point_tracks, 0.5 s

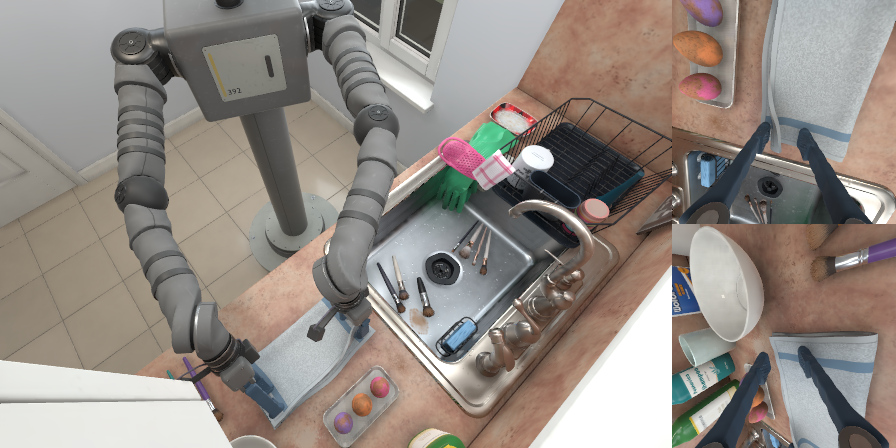R -139 367 700, 41 76 50, -52 -26 81, 44. L 42 229 776, 14 57 81, -64 -57 51, 43. Camera 1745, -2 -46 -89
0: (237.0, 366.7, 0.639)
1: (274.3, 408.6, 0.674)
2: (263.4, 387.7, 0.726)
10: (347.4, 301.6, 0.679)
11: (344.0, 311.7, 0.792)
12: (362.1, 331.1, 0.760)

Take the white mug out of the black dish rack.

0: (232.0, 362.9, 0.623)
1: (270.5, 406.2, 0.657)
2: (259.7, 385.0, 0.709)
10: (345.5, 295.5, 0.661)
11: (342.4, 306.7, 0.774)
12: (360.8, 326.4, 0.742)
